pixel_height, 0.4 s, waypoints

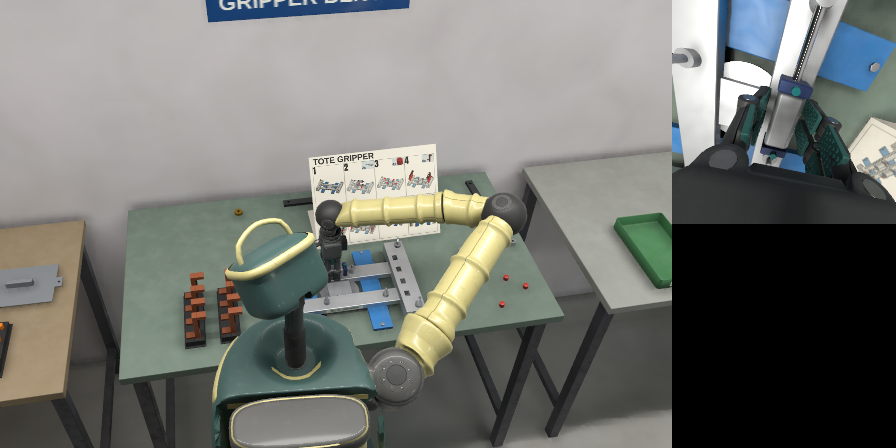R 6 1517 1418, 1 100 1, -18 0 98, 44. Base. Camera 1568, 1 68 73, 100 -2 0

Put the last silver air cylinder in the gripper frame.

R330265070500500500499 B500500500
